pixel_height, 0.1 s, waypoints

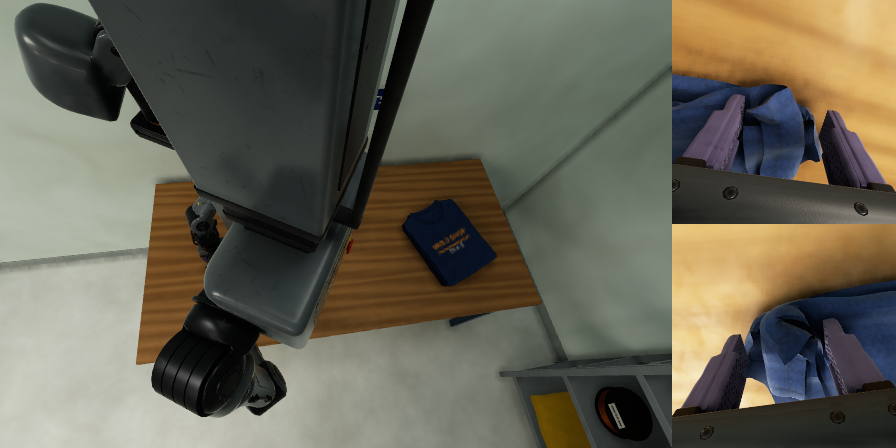R -383 1233 443, -8 100 -3, 96 9 25, 66. L -332 1234 232, -8 100 -2, -96 -9 -25, 66. Base. Camera 1271, 7 89 44, 100 -8 0

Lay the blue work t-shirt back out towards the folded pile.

R215256039500500500490 L219310039500500500490 B500500500
